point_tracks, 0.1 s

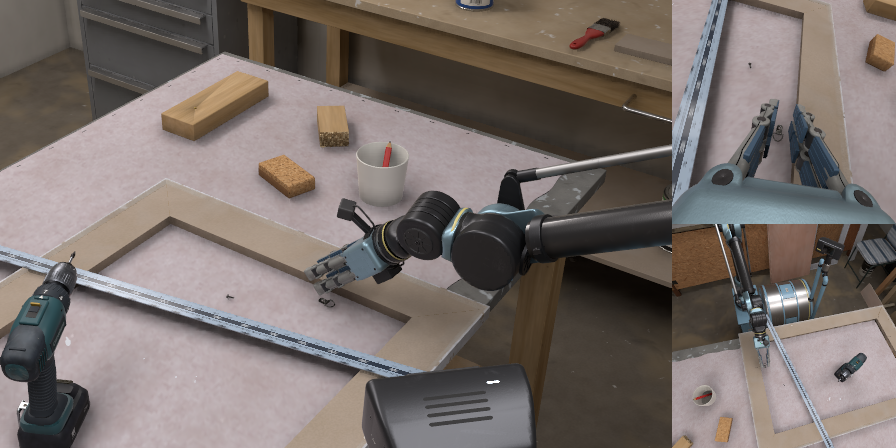R -15 81 1651, -60 31 74, 60 -44 67, 23. Camera 1044, 1 -83 -55
0: (371.8, 251.0, 1.562)
1: (317.6, 278.9, 1.636)
2: (333.8, 266.3, 1.665)

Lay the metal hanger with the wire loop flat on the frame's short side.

0: (372.2, 254.9, 1.565)
1: (318.1, 282.6, 1.639)
2: (334.2, 270.0, 1.668)
